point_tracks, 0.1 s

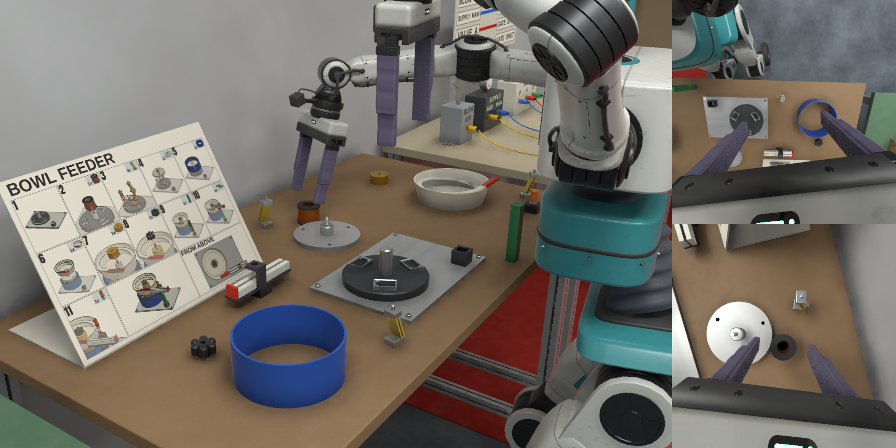R -61 -71 1618, -22 94 25, -53 -33 78, 85. L 95 -139 1030, 0 92 39, -42 35 -84, 128. Base. Camera 640, 0 -92 -39
0: (318.9, 136.5, 1.588)
1: (319.7, 197.6, 1.577)
2: (295.2, 183.2, 1.659)
10: (407.4, 34.2, 0.983)
11: (384.6, 136.4, 0.968)
12: (420.9, 110.4, 1.092)
base: (0.000, 0.000, 0.000)

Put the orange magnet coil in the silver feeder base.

0: (319.0, 141.3, 1.592)
1: (319.7, 202.2, 1.581)
2: (295.3, 187.6, 1.663)
10: (407.3, 34.3, 0.983)
11: (384.5, 136.4, 0.968)
12: (420.8, 110.4, 1.092)
